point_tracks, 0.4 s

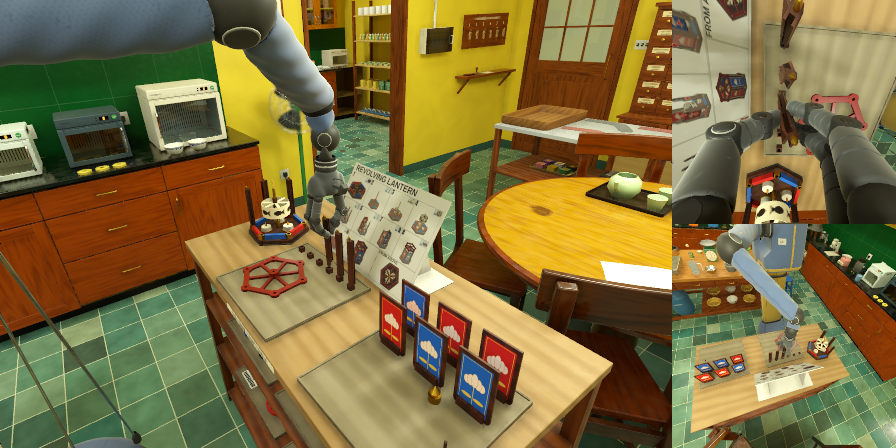R -25 14 1130, 1 91 42, -82 25 -52, 2, tips 0 -12 176, 15 12 177, -15 12 178. Base. Camera 679, -5 -89 -45
0: (325.4, 188.4, 1.080)
1: (329.3, 226.9, 1.136)
2: (323.1, 228.8, 1.124)
3: (0.000, -0.012, 0.176)
4: (0.015, 0.012, 0.177)
5: (-0.015, 0.012, 0.178)
base: (0.000, 0.000, 0.000)

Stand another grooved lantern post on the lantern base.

0: (323.7, 183.0, 1.078)
1: (327.4, 222.0, 1.133)
2: (321.6, 223.7, 1.122)
3: (0.000, 0.007, 0.166)
4: (0.015, -0.002, 0.171)
5: (-0.015, -0.003, 0.171)
